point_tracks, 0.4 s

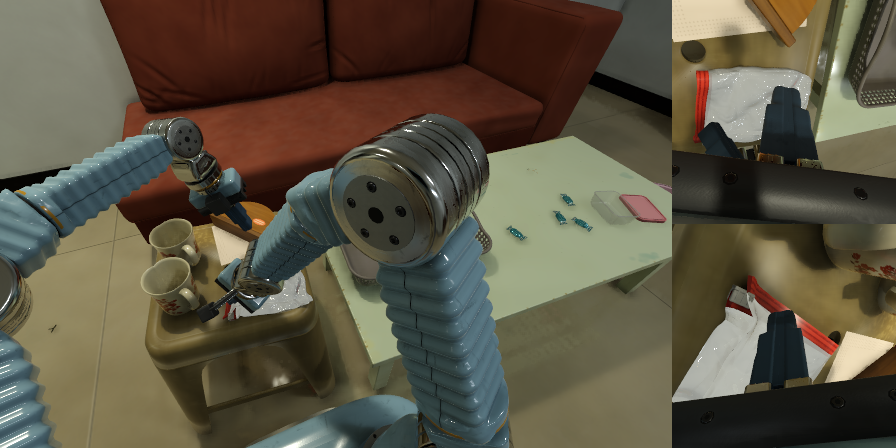R -221 155 678, -49 39 78, -72 -69 -11, 0. L -196 -3 686, 33 61 72, 92 -38 -11, 0. Camera 1061, 0 -71 -71
0: (246.7, 281.8, 0.584)
1: (235.3, 298.6, 0.679)
2: (228.3, 292.4, 0.677)
10: (210.4, 182.8, 0.600)
11: (248.6, 220.0, 0.685)
12: (240.4, 223.5, 0.687)

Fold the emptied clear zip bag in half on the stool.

0: (246.4, 284.2, 0.590)
1: (235.1, 300.4, 0.685)
2: (228.1, 294.3, 0.683)
